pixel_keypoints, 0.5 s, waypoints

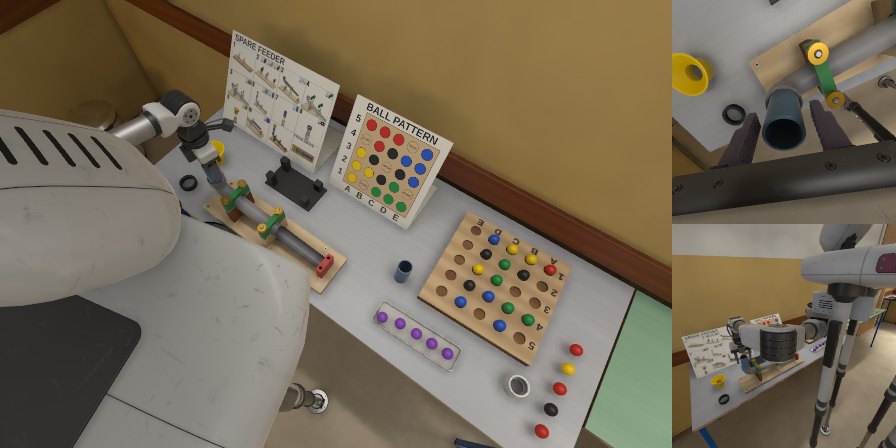R -342 -153 1002, 0 45 89, 63 69 -36, 58. Base. Camera 1770, -1 -46 -89

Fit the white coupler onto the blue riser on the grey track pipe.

R364350424371383435388415429 B500500500
